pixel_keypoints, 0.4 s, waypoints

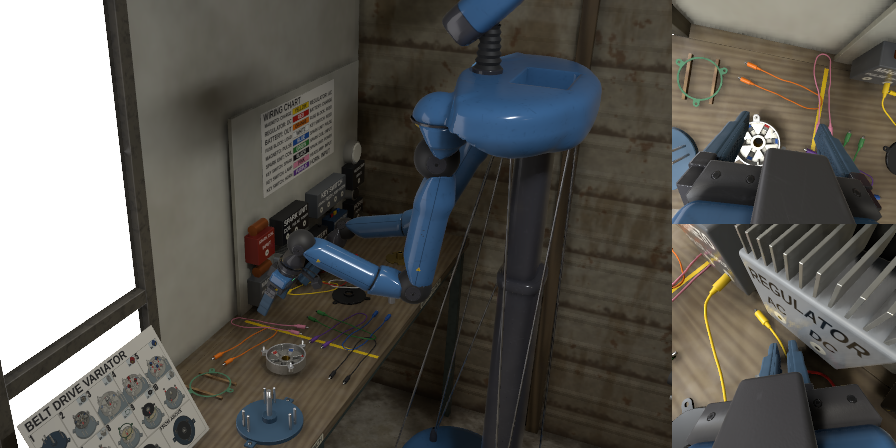R -110 187 2587, -64 77 1, -44 -37 82, 14. L -178 218 2161, -39 75 54, 44 -37 82, 94. Base. Camera 1256, 1 -91 -41

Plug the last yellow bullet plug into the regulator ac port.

R489543501 B500500500
